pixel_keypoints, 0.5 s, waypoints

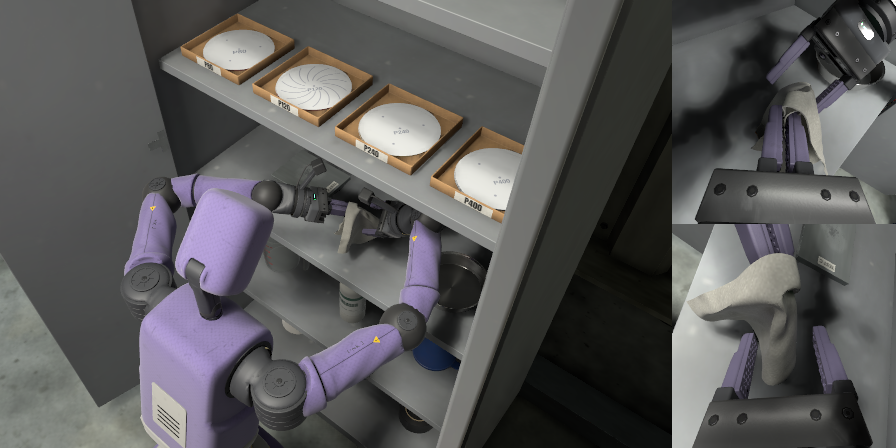R 78 -11 1358, -55 -1 84, 30 -94 18, 50. L 28 -31 1351, 95 15 28, 7 74 -66, 3. Camera 1110, 0 -66 -75

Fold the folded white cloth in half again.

R571492500534498503537484497 L458464500512481501511473498
